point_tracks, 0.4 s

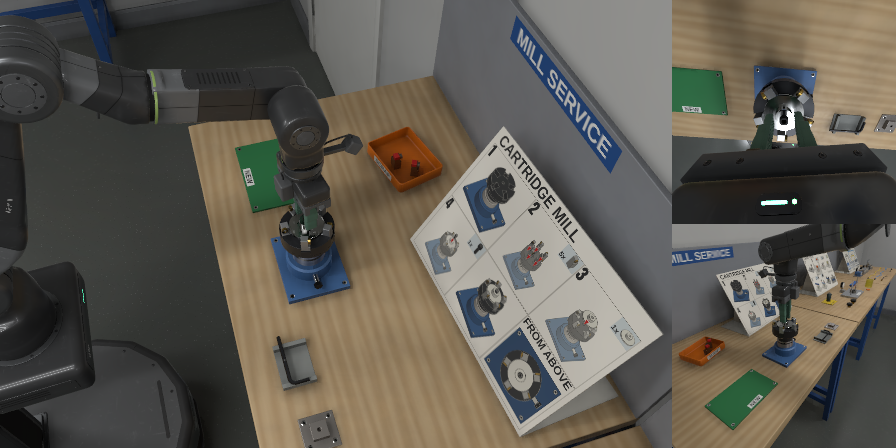R -52 -16 1086, 1 60 80, 45 72 -54, 29. Camera 1025, 0 -59 -80
0: (301.4, 168.2, 0.990)
1: (299.1, 204.3, 1.099)
2: (310.9, 224.0, 1.073)

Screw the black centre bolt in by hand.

0: (301.3, 166.3, 0.987)
1: (299.0, 202.6, 1.096)
2: (310.8, 222.4, 1.070)
